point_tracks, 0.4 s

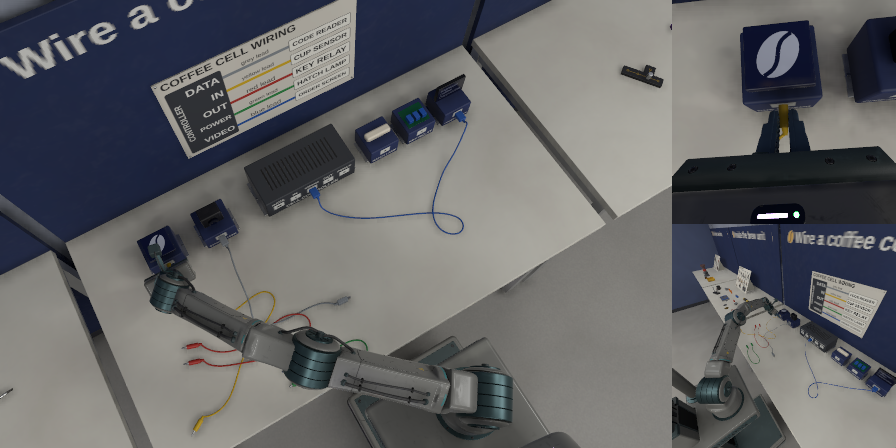R -417 116 1451, -26 -15 95, 87 -46 17, 10. Base. Camera 1441, -1 -36 -93
0: (169.2, 280.6, 1.336)
1: (164.2, 271.7, 1.448)
2: (175.2, 266.0, 1.453)
base: (0.000, 0.000, 0.000)

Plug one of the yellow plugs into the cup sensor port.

0: (168.3, 276.9, 1.343)
1: (164.2, 266.5, 1.454)
2: (171.4, 262.8, 1.458)
